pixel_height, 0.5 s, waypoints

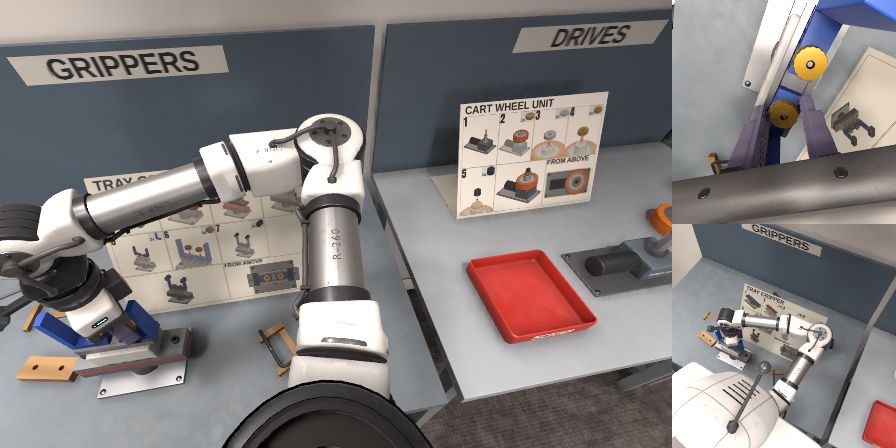R -343 480 209, 0 100 0, -72 0 69, 30. Base. Camera 623, 0 74 68, 100 0 0

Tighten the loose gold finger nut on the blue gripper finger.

R124328143500485500492 B500500500
